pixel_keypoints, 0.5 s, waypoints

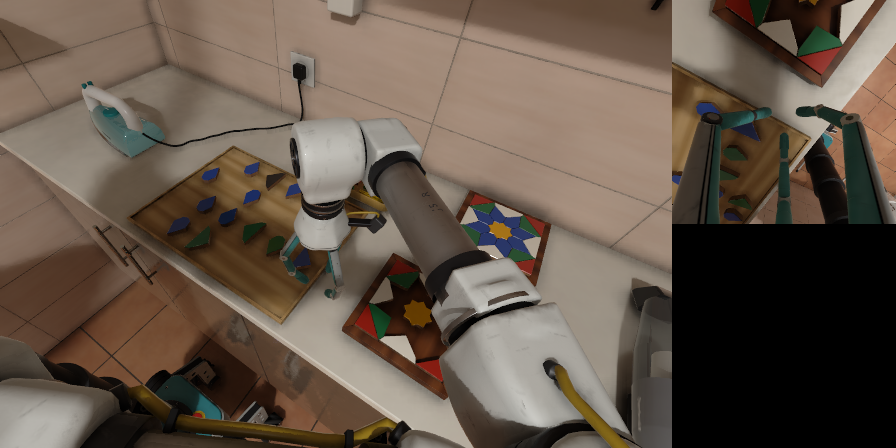R -28 104 598, -5 64 76, -52 64 -57, 43, tips 0 -28 199, 24 14 200, -24 14 200. Base. Camera 598, 5 -64 -76

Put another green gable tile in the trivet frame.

R382462592411512572380536585t500500500i500500500m500500500 B500500500
